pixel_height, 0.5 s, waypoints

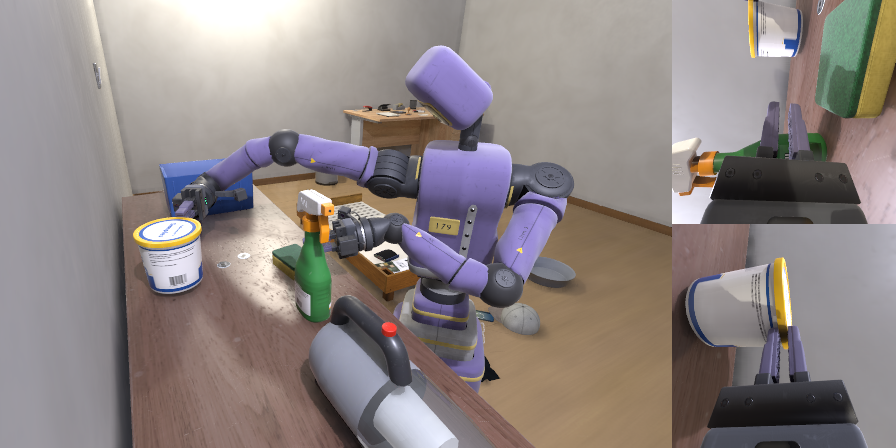R -302 295 690, -1 6 -100, 0 -100 -6, 8. L -44 336 657, -97 14 -21, 14 99 3, 10. Camera 413, 1 40 92, 100 -3 0

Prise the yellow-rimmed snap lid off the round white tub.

R183213131500494500492 L309245077500500500501
